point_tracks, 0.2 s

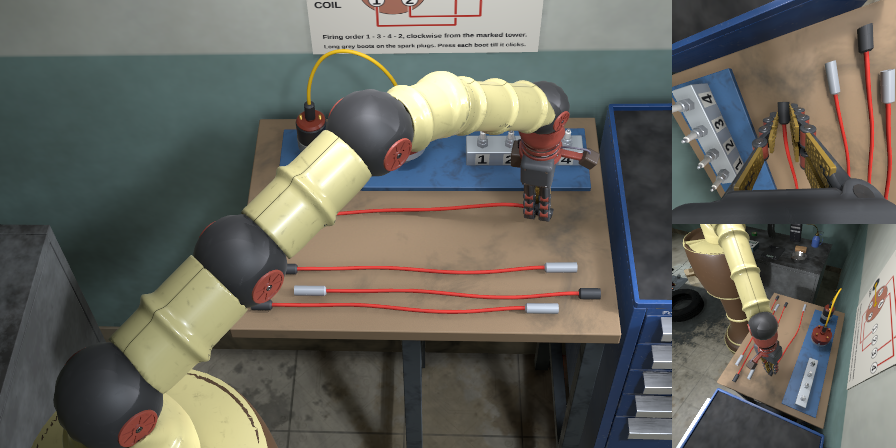R 359 -34 1832, 14 53 84, -27 84 -48, 18. Camera 2455, -7 -61 -79
0: (539.2, 164.9, 1.731)
1: (539.7, 195.0, 1.841)
2: (535.9, 212.7, 1.823)

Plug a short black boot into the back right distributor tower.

0: (543.3, 159.9, 1.717)
1: (533.2, 187.3, 1.830)
2: (530.6, 197.0, 1.822)
